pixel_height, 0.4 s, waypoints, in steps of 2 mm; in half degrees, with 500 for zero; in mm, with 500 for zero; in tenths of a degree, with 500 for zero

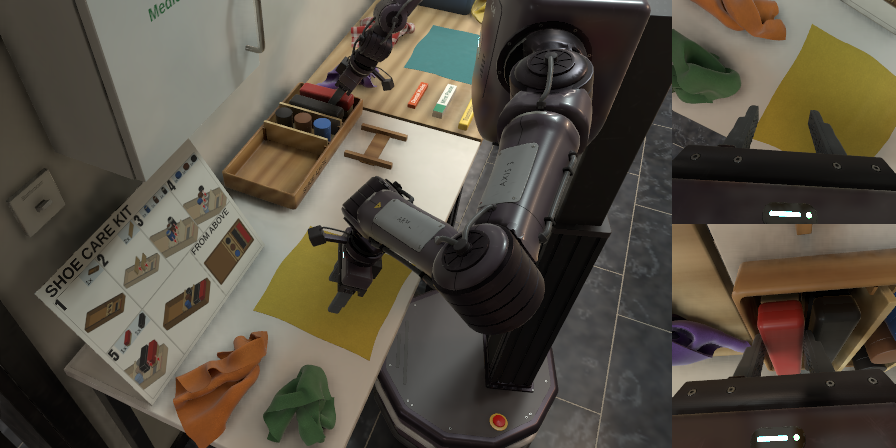R 5 954 1333, -45 87 21, -41 1 -91, 43. L 0 887 634, -34 94 0, 2 0 100, 59. Base. Camera 1781, 0 74 67, 100 0 0

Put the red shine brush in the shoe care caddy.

R336096412500500500492 L334291447500500500500 B500500500
